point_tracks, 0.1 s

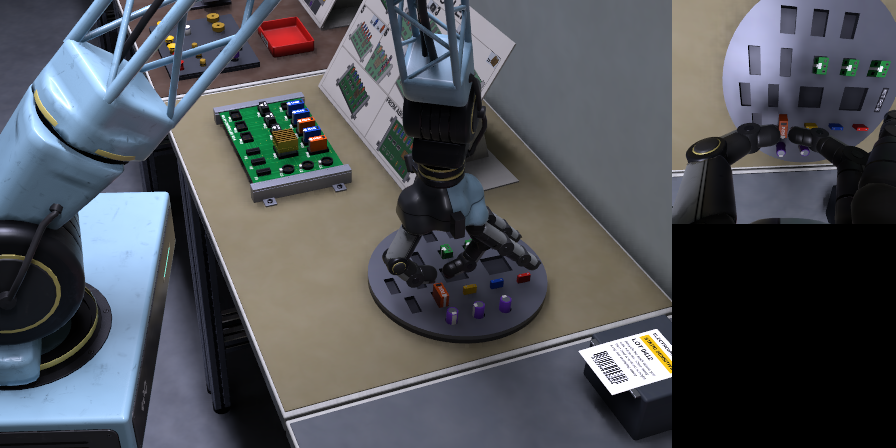R 144 73 1311, 6 77 63, 95 -23 19, 9, tips 0 -17 157, 30 125 156, 0 15 160, -30 125 157. Camera 919, 0 -79 -62
0: (439.6, 208.0, 1.235)
1: (428.8, 277.8, 1.308)
2: (448.1, 272.8, 1.314)
3: (0.000, -0.017, 0.157)
4: (0.030, 0.125, 0.156)
5: (0.000, 0.015, 0.160)
6: (-0.030, 0.125, 0.157)

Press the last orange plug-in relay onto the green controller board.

0: (440.4, 211.7, 1.237)
1: (429.7, 281.3, 1.310)
2: (449.0, 276.3, 1.316)
4: (0.030, 0.125, 0.157)
